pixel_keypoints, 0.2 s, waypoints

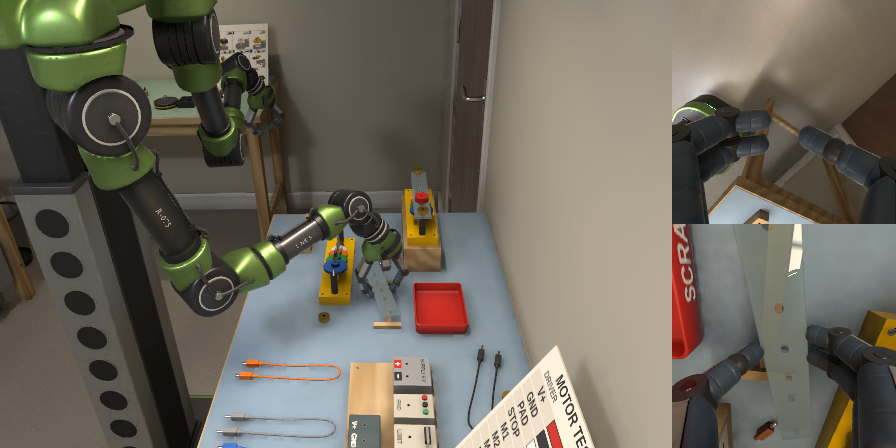R 106 148 1362, 3 86 51, -99 10 -11, 36, tips 0 -26 145, 12 26 146, -12 27 147. L -229 -297 1906, 5 86 51, 88 -28 38, 22, tips 0 20 130, 12 -19 130, -12 -19 131. Base. Camera 851, -5 -86 -51

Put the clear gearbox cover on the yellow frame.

R546532495554594494536597496t500508498i500493498m500494498 L425309500436360501422366499t500500500i500500500m500500500 B500500500
